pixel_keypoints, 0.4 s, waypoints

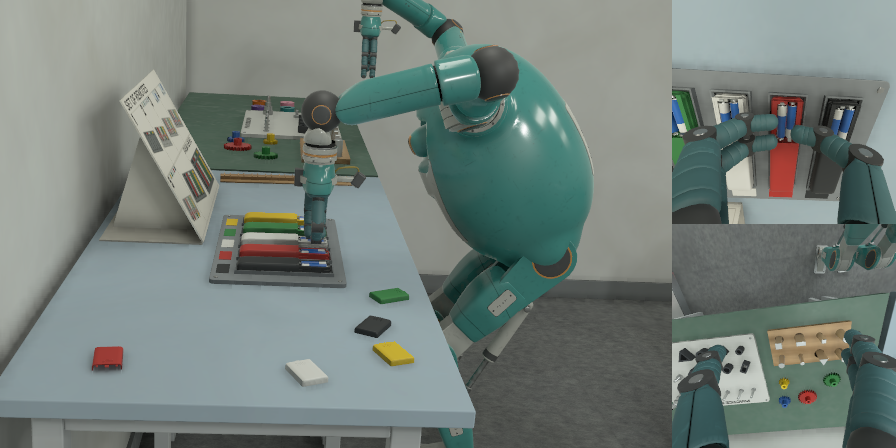R 88 -431 2495, -6 95 29, -2 29 -96, 126, tips 0 -75 146, 12 74 147, -12 74 147. L -38 31 1600, -6 96 29, 6 29 -95, 12, tips 0 15 130, 12 -14 131, -12 -14 131. Base. Camera 537, 6 -96 -29

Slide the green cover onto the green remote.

R533204500 L482423498479525497478516500t500504500i500496500m500496500 B500500500
